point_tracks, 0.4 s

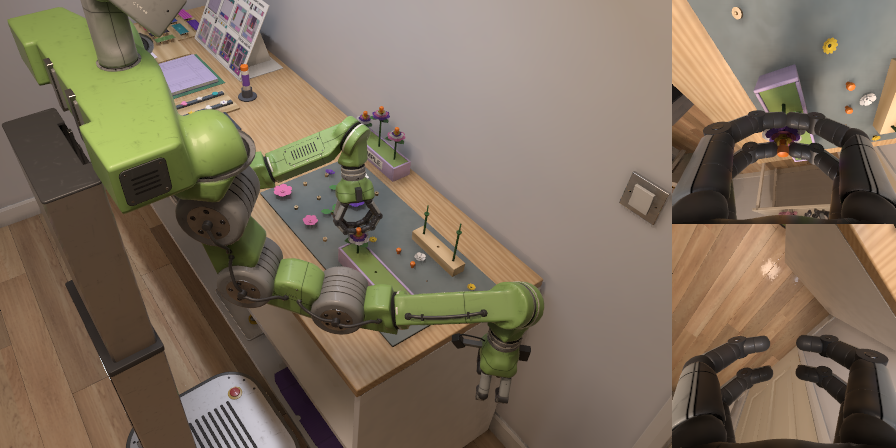R 307 320 1193, 0 72 69, 19 -68 71, 25, tips 19 -21 131, 18 20 131, -18 20 131, -18 -20 131. L 54 19 1511, 7 90 43, 97 -16 17, 0, tips 18 7 130, 18 -4 130, -18 -13 129, -18 12 129. Base. Camera 1180, 0 -72 -69
0: (499.2, 348.0, 1.110)
1: (487.6, 392.4, 1.177)
2: (487.7, 372.8, 1.209)
3: (0.019, -0.021, 0.131)
4: (0.018, 0.020, 0.131)
5: (-0.018, 0.020, 0.131)
6: (-0.018, -0.020, 0.131)
10: (353.4, 186.8, 1.459)
11: (360.0, 229.8, 1.513)
12: (352.4, 231.1, 1.509)
13: (0.018, 0.007, 0.130)
14: (0.018, -0.004, 0.130)
15: (-0.018, -0.013, 0.129)
16: (-0.018, 0.012, 0.129)
base: (0.000, 0.000, 0.000)

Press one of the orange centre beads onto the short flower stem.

0: (499.3, 348.1, 1.110)
1: (487.7, 392.4, 1.177)
2: (487.8, 372.8, 1.209)
3: (0.019, -0.022, 0.131)
10: (353.4, 187.7, 1.461)
11: (360.0, 230.6, 1.515)
12: (352.4, 231.9, 1.511)
13: (0.018, 0.001, 0.126)
14: (0.018, 0.005, 0.124)
15: (-0.018, -0.005, 0.125)
16: (-0.018, 0.004, 0.125)
